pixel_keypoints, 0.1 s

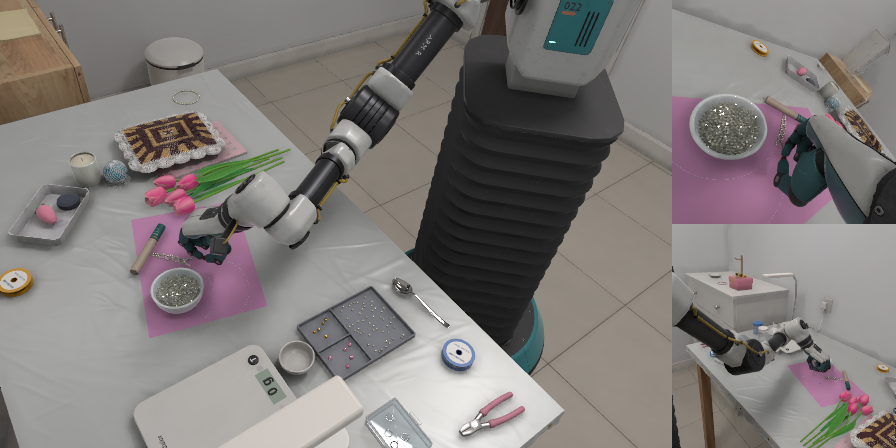R -249 66 1033, -12 69 71, -92 -34 18, 0, tips 17 36 106, 19 56 108, 6 43 69, -10 41 61, -22 40 55. Camera 817, 8 -71 -70

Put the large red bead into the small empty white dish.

R366483496374553496365548496t500502499i500498499m500500500r500500500l501500500
